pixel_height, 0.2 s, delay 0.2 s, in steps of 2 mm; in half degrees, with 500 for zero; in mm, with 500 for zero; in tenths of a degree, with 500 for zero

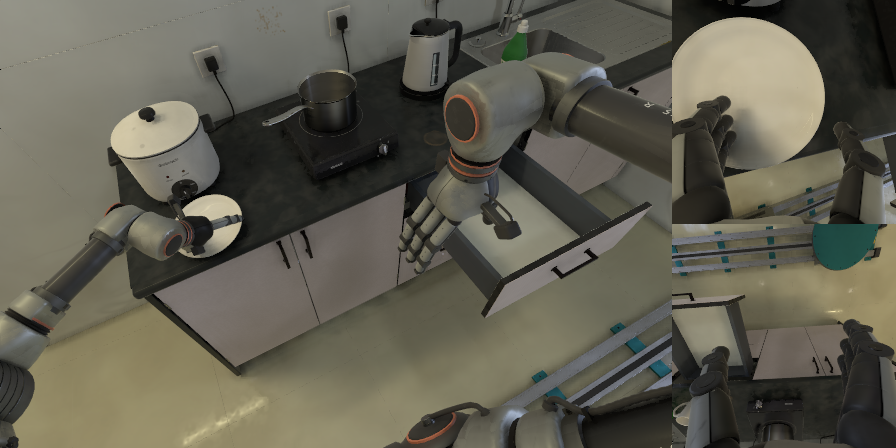R 140 468 325, 0 100 0, -90 0 -44, 126, tips 0 -75 145, 23 74 147, 0 74 147, -23 74 147. L -382 703 546, 7 77 64, 93 -27 23, 119, tips 0 70 145, 23 -67 147, 0 -67 147, -23 -66 147. Base. Camera 1605, -7 79 61, 100 9 0

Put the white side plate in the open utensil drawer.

R450234569500500500500 L210236450499499499499t500499500i500500500m500500500r500492497
